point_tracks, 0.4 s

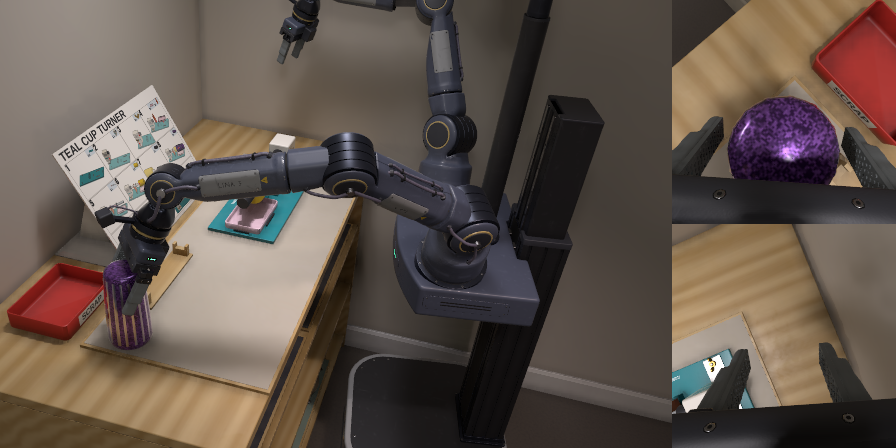R -135 -478 1775, -37 66 65, 53 -43 73, 60. L -393 120 1148, -46 83 31, -47 -52 71, 104. Base. Camera 892, 9 -83 -55
0: (301.7, 18.0, 1.697)
1: (279.3, 58.3, 1.746)
2: (295.7, 51.7, 1.805)
10: (145.4, 234.2, 1.111)
11: (113.7, 268.7, 1.192)
12: (129.4, 309.2, 1.104)
base: (0.000, 0.000, 0.000)

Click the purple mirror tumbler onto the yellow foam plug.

0: (301.8, 18.0, 1.697)
1: (279.3, 58.3, 1.746)
2: (295.8, 51.7, 1.805)
10: (145.2, 237.6, 1.115)
11: (113.6, 271.7, 1.196)
12: (129.2, 312.2, 1.108)
